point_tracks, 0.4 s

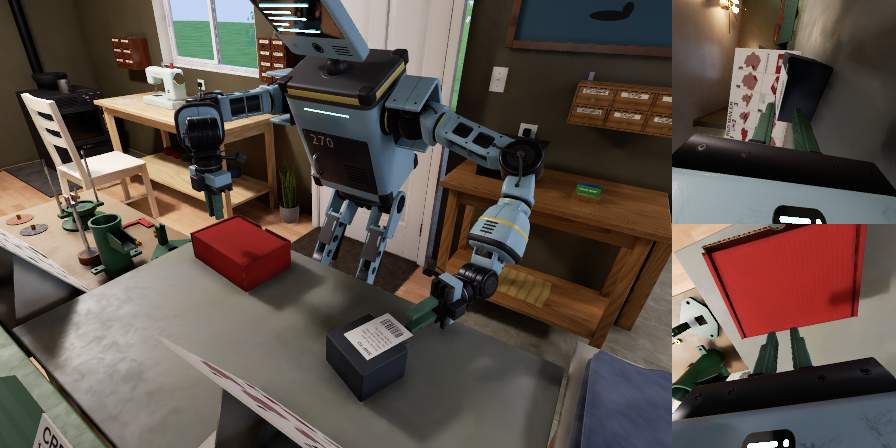R -311 -28 987, -1 88 48, 76 32 -56, 18. L 159 199 789, -82 32 -48, 4 85 52, 25. Base. Camera 1424, 2 -88 -48
0: (208.1, 168.3, 0.929)
1: (210.7, 209.9, 0.998)
2: (219.4, 214.4, 0.976)
10: (450.8, 295.2, 0.846)
11: (411.1, 327.1, 0.801)
12: (412.5, 311.3, 0.777)
base: (0.000, 0.000, 0.000)

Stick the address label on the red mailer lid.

0: (208.1, 168.4, 0.929)
1: (210.7, 210.0, 0.998)
2: (219.4, 214.5, 0.976)
10: (441.6, 298.8, 0.829)
11: (400.6, 331.1, 0.783)
12: (401.5, 316.8, 0.762)
